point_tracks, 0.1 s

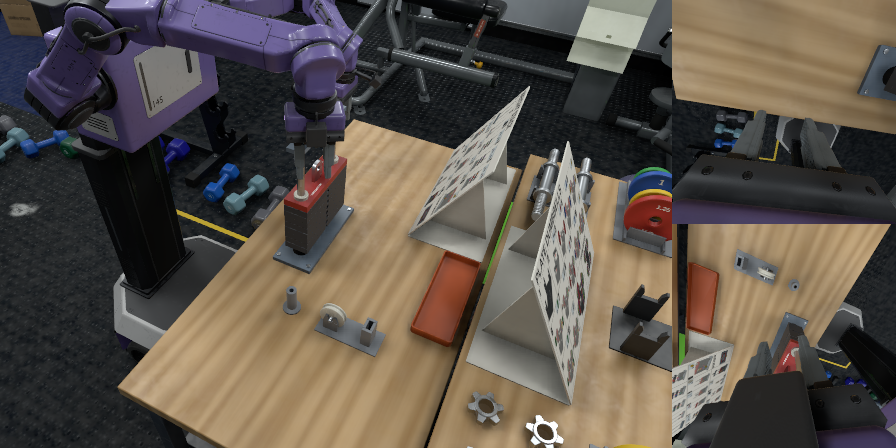R -39 -97 882, -4 72 69, -99 5 -11, 38. L 11 -286 1367, -5 72 69, -44 61 -66, 47. Base. Camera 1631, 5 -72 -69
0: (313.7, 108.6, 0.798)
1: (328.8, 167.5, 0.885)
2: (296.4, 168.7, 0.879)
10: (341.5, 78.3, 1.284)
11: (333.7, 124.4, 1.345)
12: (344.3, 113.1, 1.389)
base: (0.000, 0.000, 0.000)

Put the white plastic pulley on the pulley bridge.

0: (319.4, 128.1, 0.786)
1: (333.8, 184.5, 0.875)
2: (302.0, 189.7, 0.862)
10: (341.7, 78.4, 1.284)
11: (333.8, 124.5, 1.345)
12: (344.4, 113.1, 1.389)
